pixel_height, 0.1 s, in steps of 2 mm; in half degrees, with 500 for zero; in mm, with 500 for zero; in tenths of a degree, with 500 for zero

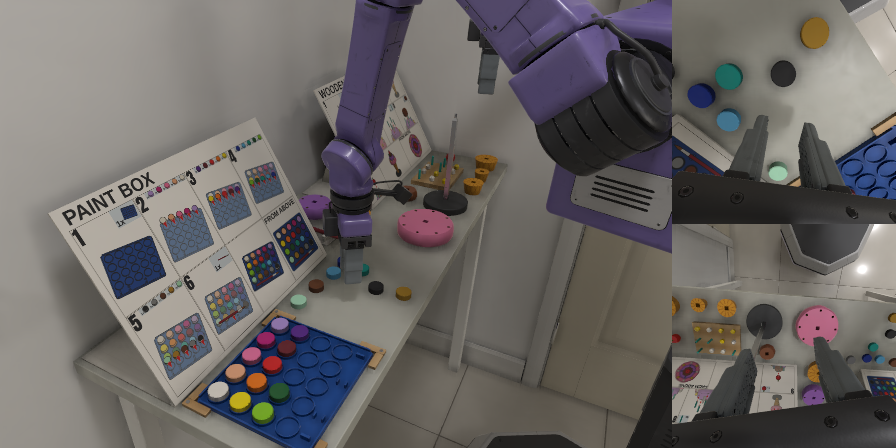R 291 246 970, 0 100 0, -23 0 -97, 60. L 23 496 699, 0 100 0, 15 0 -99, 34. Base. Camera 1335, 0 50 87, 100 0 0

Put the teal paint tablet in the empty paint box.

R485082544 L359258417500503500500 B500500500
